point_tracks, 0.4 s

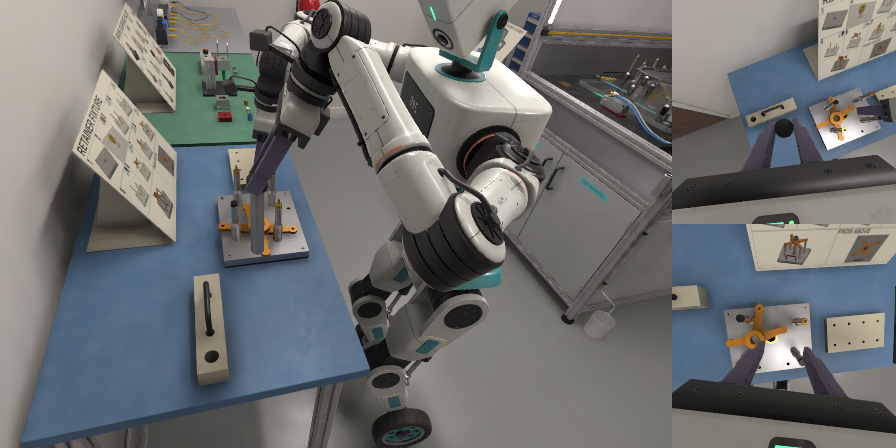R -184 -136 963, -26 70 67, -4 -70 71, 70. L -128 -73 653, -52 66 54, -4 -65 75, 33. Base. Camera 709, 11 -76 -64
0: (265.0, 122.7, 0.883)
1: (255.9, 177.8, 0.931)
2: (259.7, 155.1, 0.995)
10: (290.0, 118.4, 0.588)
11: (257.8, 168.6, 0.674)
12: (254.3, 187.4, 0.633)
base: (0.000, 0.000, 0.000)

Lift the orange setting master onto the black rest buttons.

0: (259.2, 161.6, 0.866)
1: (257.1, 216.1, 0.919)
2: (257.9, 189.9, 0.981)
10: (290.7, 118.3, 0.583)
11: (257.0, 175.2, 0.655)
12: (255.9, 182.3, 0.640)
